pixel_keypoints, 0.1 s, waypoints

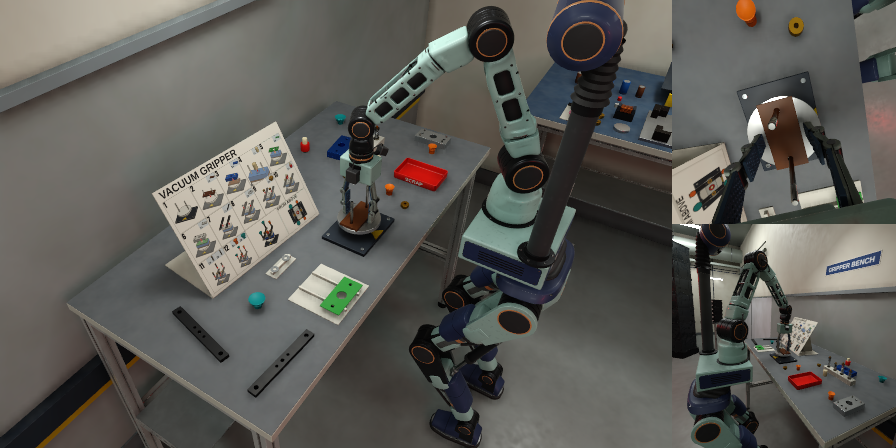R 65 -37 1469, 0 76 65, 84 35 -40, 68. Base. Camera 1857, 0 -76 -65

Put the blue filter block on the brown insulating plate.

R523413486508458488536475485 B500500500
